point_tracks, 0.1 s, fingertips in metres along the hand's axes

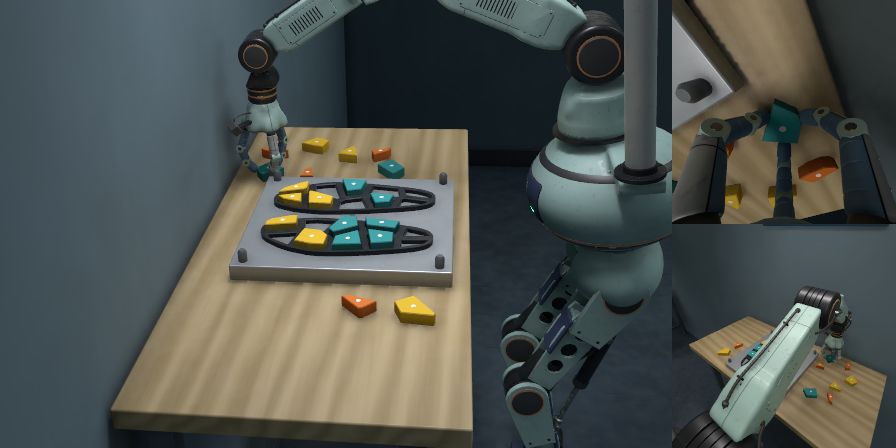R -145 -124 1853, 3 88 47, -40 -42 82, 41, tips 0 -27 147, 25 14 146, -25 15 147. Base. Camera 784, -4 -88 -47
0: (262.7, 111.9, 1.797)
1: (271.7, 170.2, 1.829)
2: (262.1, 159.7, 1.878)
3 thumb: (0.000, -0.027, 0.147)
4 index: (0.025, 0.014, 0.146)
5 middle: (-0.025, 0.015, 0.147)
base: (0.000, 0.000, 0.000)

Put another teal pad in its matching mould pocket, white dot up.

0: (262.6, 111.8, 1.797)
1: (270.2, 168.5, 1.836)
2: (263.5, 161.1, 1.871)
3 thumb: (0.000, -0.009, 0.139)
4 index: (0.004, 0.002, 0.135)
5 middle: (-0.004, 0.003, 0.136)
